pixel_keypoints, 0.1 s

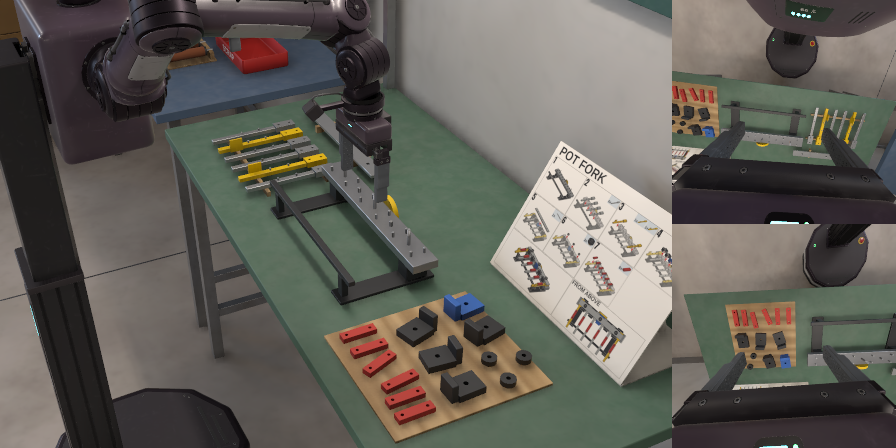R 46 -77 1429, 2 84 55, -45 -48 75, 110. L -218 -368 1646, 2 84 55, -45 -48 75, 110. Base. Camera 1084, -3 -84 -55

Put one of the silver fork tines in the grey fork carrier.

R526335500545457500509406500 L382134499376202500400233500 B520456494
